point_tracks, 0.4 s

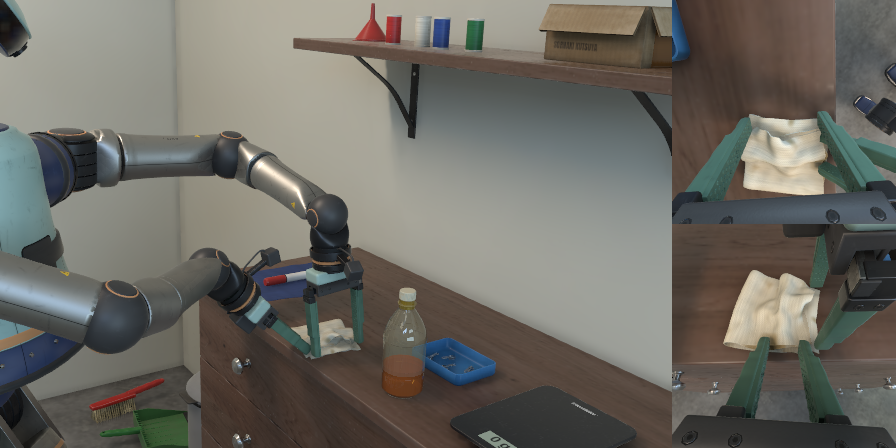R -65 204 1333, 60 59 55, 48 29 -83, 33. L 3 203 1323, 7 96 26, -84 20 -50, 75. Camera 581, 3 -96 -28
0: (252.3, 304.4, 1.267)
1: (291.1, 334.7, 1.354)
2: (304.4, 347.3, 1.311)
10: (331.4, 275.4, 1.291)
11: (312.8, 349.1, 1.299)
12: (359.4, 333.7, 1.347)

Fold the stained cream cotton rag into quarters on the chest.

0: (252.7, 306.3, 1.268)
1: (291.1, 336.7, 1.355)
2: (304.4, 349.5, 1.312)
10: (337.1, 266.7, 1.283)
11: (318.5, 341.0, 1.291)
12: (365.2, 325.7, 1.339)
